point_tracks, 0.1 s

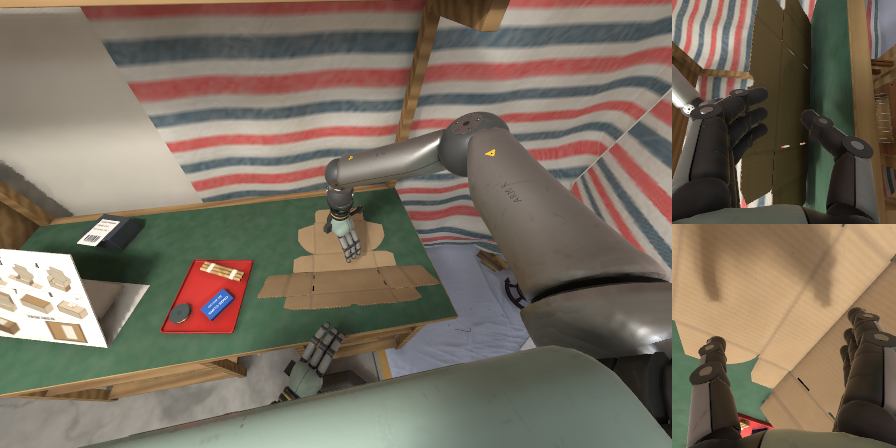R 12 63 799, 0 64 77, 65 59 -48, 126, tips 0 -76 145, 23 74 147, 0 74 146, -23 74 147. L -8 297 591, 56 -64 53, 0 63 77, 36, tips 0 28 145, 23 -26 147, 0 -26 147, -23 -26 147. Base. Head -10 50. Camera 1469, 0 -64 -77
0: (338.8, 218.7, 0.706)
1: (325.4, 228.4, 0.834)
2: (352.3, 254.1, 0.764)
3: (0.000, -0.076, 0.145)
4: (0.023, 0.074, 0.147)
5: (0.000, 0.074, 0.146)
6: (-0.023, 0.074, 0.147)
10: (302.8, 381.4, 0.528)
11: (331.9, 337.9, 0.613)
12: (331.7, 332.7, 0.569)
13: (0.000, 0.028, 0.145)
14: (0.023, -0.026, 0.147)
15: (0.000, -0.026, 0.147)
16: (-0.023, -0.026, 0.147)
base: (0.000, 0.000, 0.000)
head: (-0.173, 0.873)

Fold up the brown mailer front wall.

0: (339.7, 220.4, 0.693)
1: (323.9, 231.5, 0.816)
2: (355.4, 254.4, 0.754)
6: (-0.023, 0.073, 0.148)
10: (307.2, 382.0, 0.537)
11: (334.6, 338.3, 0.619)
12: (334.6, 333.9, 0.582)
13: (0.000, 0.023, 0.145)
14: (0.023, -0.021, 0.147)
15: (0.000, -0.021, 0.147)
16: (-0.023, -0.021, 0.147)
